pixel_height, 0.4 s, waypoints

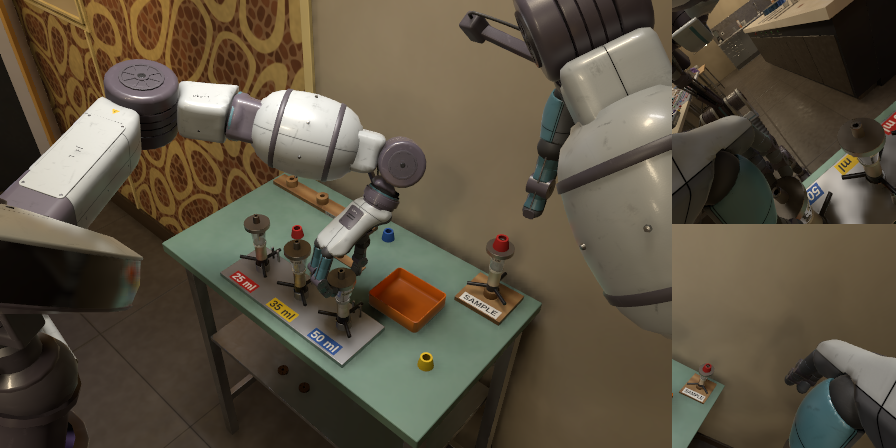R 260 389 550, 0 100 0, 75 0 66, 119, tips 21 -13 152, 30 130 154, 6 130 155. L -5 781 795, 1 100 0, 80 0 60, 47, tips 24 -25 153, 35 -93 154, 8 -91 154. Base. Camera 934, -1 63 77, 100 2 0

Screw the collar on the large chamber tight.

R570177544t500500500 L342275153500501500506t499504500i500496500m500495500 B500500500
